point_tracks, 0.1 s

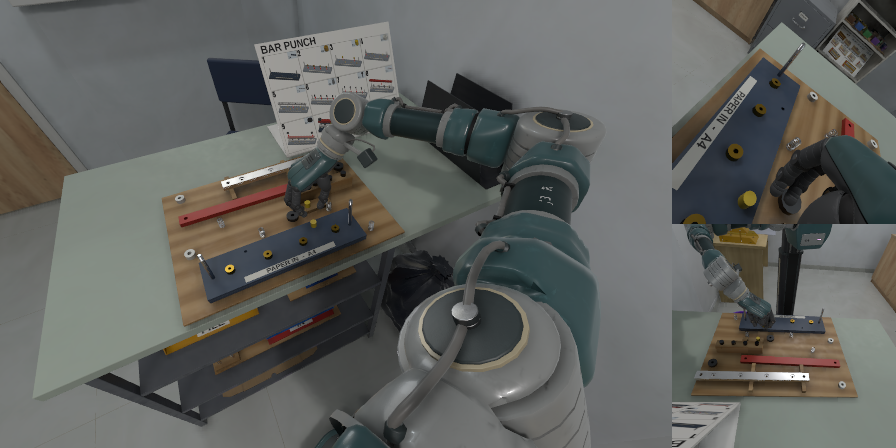R -57 -39 672, 0 65 76, -92 30 -26, 27, tips 15 25 124, 24 67 125, 6 68 125, -10 42 60, -21 40 55. Base. Camera 1346, 0 -65 -76
0: (306.0, 163.6, 0.581)
1: (319.6, 203.1, 0.678)
2: (300.2, 209.0, 0.666)
3: (0.015, 0.025, 0.124)
4: (0.024, 0.067, 0.125)
5: (0.006, 0.068, 0.125)
6: (-0.010, 0.042, 0.060)
7: (-0.021, 0.040, 0.055)
base: (0.000, 0.000, 0.000)

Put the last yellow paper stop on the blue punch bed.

0: (303.1, 154.9, 0.606)
1: (316.5, 194.2, 0.703)
2: (298.2, 199.6, 0.691)
3: (0.015, 0.026, 0.124)
4: (0.023, 0.067, 0.125)
6: (-0.010, 0.041, 0.065)
7: (-0.021, 0.040, 0.059)
